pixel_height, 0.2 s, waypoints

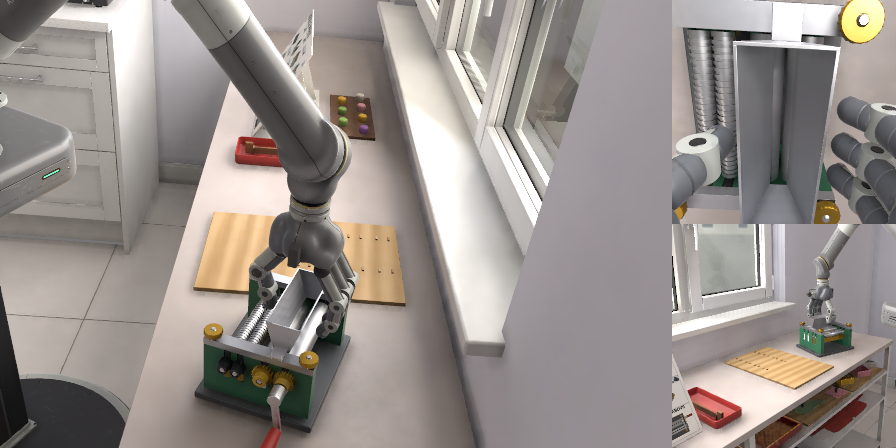R 16 704 841, 0 100 0, 96 0 -29, 76, tips 0 -51 176, 30 49 178, 0 48 178, -30 48 178. Base. Camera 858, 6 54 84, 99 -10 0

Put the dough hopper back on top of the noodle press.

R299304154500500500508t500497500i500504500m500504500r500504500 B500500500
